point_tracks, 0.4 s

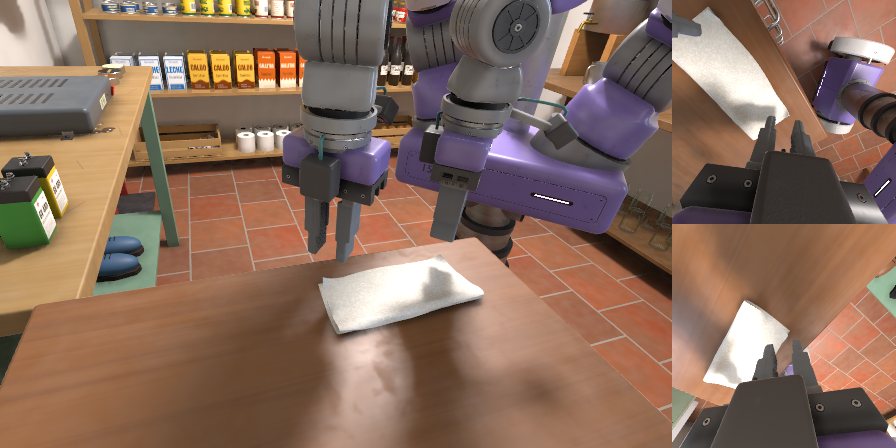R -6 21 433, -6 84 55, -91 -27 32, 23. L 137 -1 483, -6 84 54, 42 -47 78, 23. Camera 1137, 6 -84 -54
0: (336.2, 139.4, 0.368)
1: (347.8, 247.6, 0.426)
2: (312.8, 236.6, 0.440)
10: (468.9, 128.9, 0.418)
11: (448.6, 214.6, 0.499)
12: (441.7, 231.0, 0.466)

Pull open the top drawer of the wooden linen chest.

0: (327.0, 135.3, 0.382)
1: (343.8, 243.2, 0.435)
2: (307.4, 232.2, 0.453)
10: (469.8, 128.9, 0.418)
11: (449.4, 214.5, 0.500)
12: (442.6, 230.9, 0.466)
